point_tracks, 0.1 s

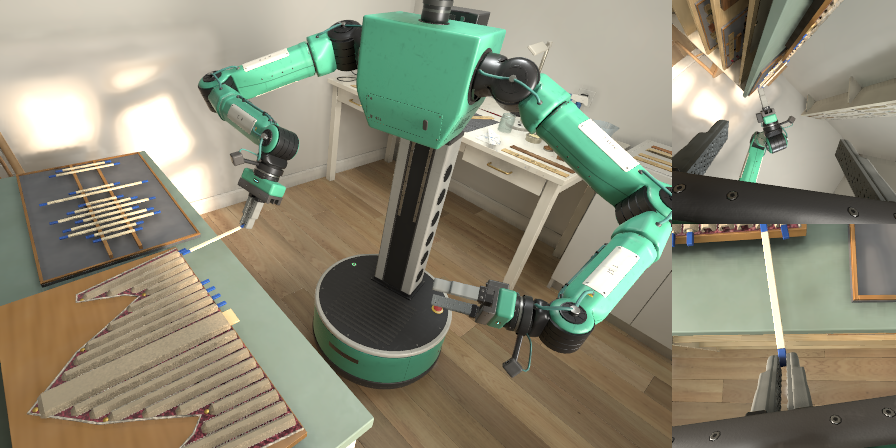R -217 -4 955, -41 89 18, -74 -44 51, 7. L 190 128 718, -93 -20 30, -20 -40 -90, 110. Base. Camera 628, 8 -81 -57
0: (264.5, 176.3, 0.933)
1: (249.5, 223.7, 0.948)
2: (242.7, 218.9, 0.962)
10: (507.6, 310.5, 0.682)
11: (439.5, 283.6, 0.660)
12: (437.1, 300.4, 0.776)
base: (0.000, 0.000, 0.000)

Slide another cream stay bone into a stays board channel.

0: (263.5, 180.0, 0.938)
1: (247.8, 226.5, 0.954)
2: (242.8, 222.9, 0.965)
10: (507.5, 310.2, 0.682)
11: (439.3, 283.3, 0.660)
12: (437.0, 300.3, 0.776)
